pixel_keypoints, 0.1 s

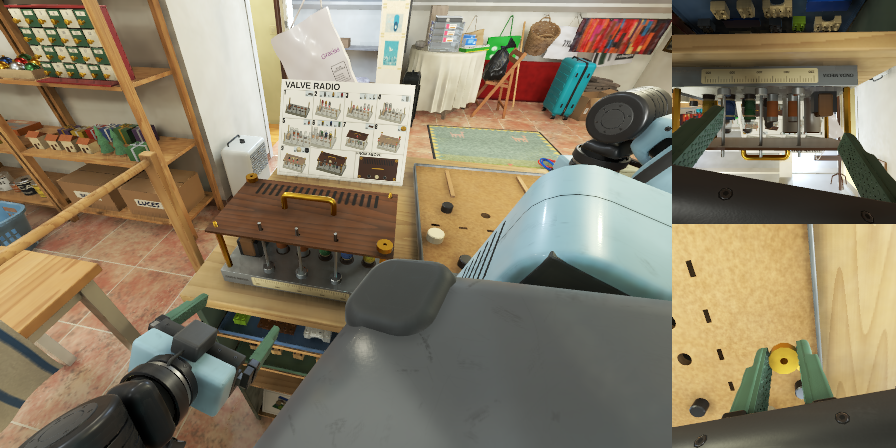R 416 4 533, 0 77 64, -10 64 -76, 25. L -148 140 412, 21 -21 96, -92 -37 12, 110. Base. Head -55 40. Camera 1326, 0 -77 -64

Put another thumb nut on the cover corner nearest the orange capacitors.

R728407479690485478700504486 L337730500 B500500500 E500500
